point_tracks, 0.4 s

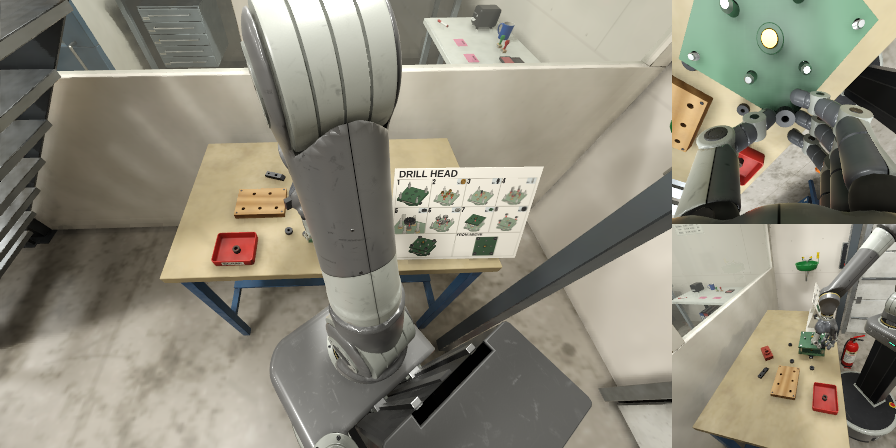R -76 0 820, 0 58 82, 57 67 -47, 23, tips 0 -22 175, 30 16 176, 0 24 178, -30 17 176. Base. Head -36 55. Camera 795, 0 -57 -82
0: (306.6, 197.1, 0.722)
1: (306.4, 218.2, 0.830)
2: (313.8, 227.6, 0.810)
3: (0.000, -0.022, 0.175)
4: (0.030, 0.016, 0.176)
5: (0.000, 0.024, 0.178)
6: (-0.030, 0.017, 0.176)
base: (0.000, 0.000, 0.000)
head: (-0.629, 0.960)

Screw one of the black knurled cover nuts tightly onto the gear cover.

0: (306.8, 197.7, 0.721)
1: (309.2, 217.8, 0.832)
2: (311.1, 229.1, 0.808)
3: (0.000, -0.023, 0.175)
5: (0.000, 0.025, 0.178)
6: (-0.030, 0.018, 0.176)
